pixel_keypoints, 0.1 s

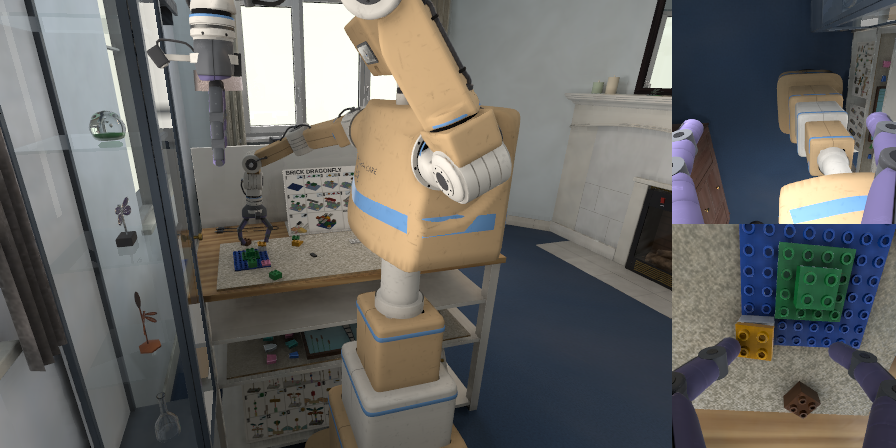R -314 62 1478, -5 94 34, -95 7 -32, 71, tips 0 -43 146, 0 44 147. L -176 -117 582, -4 94 34, -24 -34 91, 126, tips 0 75 146, 0 -74 147. Base. Camera 641, -1 -94 -35

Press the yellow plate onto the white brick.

R418476499432519500406522498t500499501i500500500 L379258500386374500383397500
